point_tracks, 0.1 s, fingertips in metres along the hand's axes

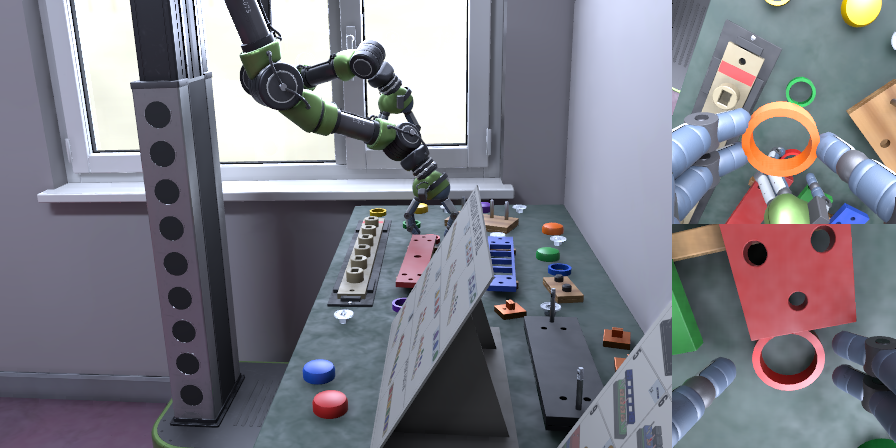R 236 19 1707, 5 95 29, -95 -5 31, 60, tips 0 -39 146, 12 38 146, -12 38 146. L 157 -202 1793, 5 95 30, 97 -11 21, 39, tips 0 27 145, 12 -28 146, -12 -28 146. Base. Camera 557, -5 -95 -29
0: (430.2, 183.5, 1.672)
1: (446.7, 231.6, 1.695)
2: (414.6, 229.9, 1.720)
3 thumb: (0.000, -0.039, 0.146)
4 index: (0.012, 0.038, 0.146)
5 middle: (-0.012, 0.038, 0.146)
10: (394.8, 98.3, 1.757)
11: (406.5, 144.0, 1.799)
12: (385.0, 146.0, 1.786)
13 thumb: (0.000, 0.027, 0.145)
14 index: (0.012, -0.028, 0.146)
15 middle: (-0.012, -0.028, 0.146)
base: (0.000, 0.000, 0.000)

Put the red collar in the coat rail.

0: (430.1, 186.6, 1.674)
1: (446.6, 234.6, 1.697)
2: (414.7, 232.9, 1.722)
10: (394.8, 98.3, 1.757)
11: (403.8, 144.2, 1.797)
12: (387.8, 145.7, 1.788)
13 thumb: (0.000, 0.014, 0.141)
14 index: (0.012, -0.017, 0.143)
15 middle: (-0.012, -0.016, 0.144)
